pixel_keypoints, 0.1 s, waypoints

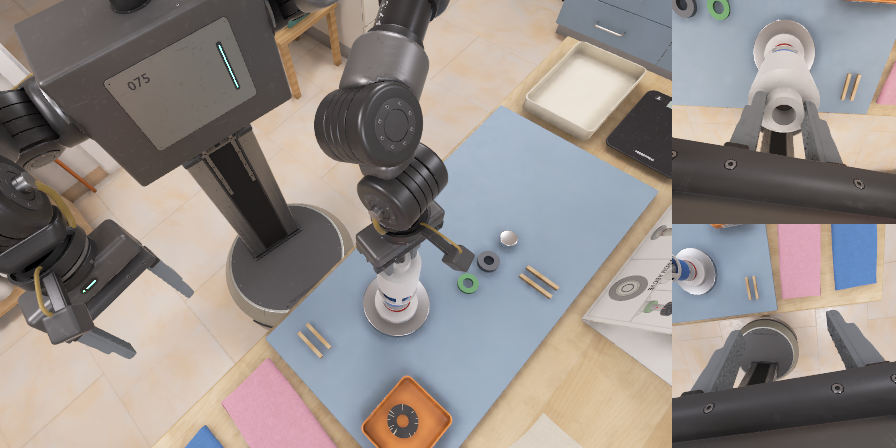R -215 110 470, 32 57 75, -64 72 -28, 80. L 95 53 606, 12 45 88, -81 56 -17, 35. Base. Camera 840, -12 -45 -88

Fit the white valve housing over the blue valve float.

R235561500350586501283689499 L562498511548566509573539507 B500500500
